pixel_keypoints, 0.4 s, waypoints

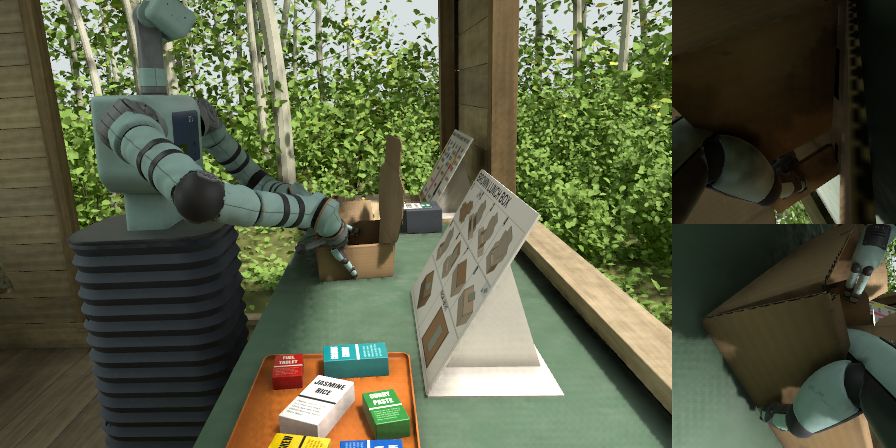R 40 113 1290, 48 86 18, 1 -21 98, 11, tips 11 28 104, 17 49 103, 4 55 103. L 58 21 1533, 89 34 30, -22 -26 94, 0, tips 12 -32 105, 18 -41 103, 6 -43 105. Base. Camera 434, -6 -97 -24

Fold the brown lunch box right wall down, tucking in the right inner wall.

R491517500516581508516576499t504523491i500496498m500500500 L483494503521513503522516503t506465479i498517490m499513493 B500500500
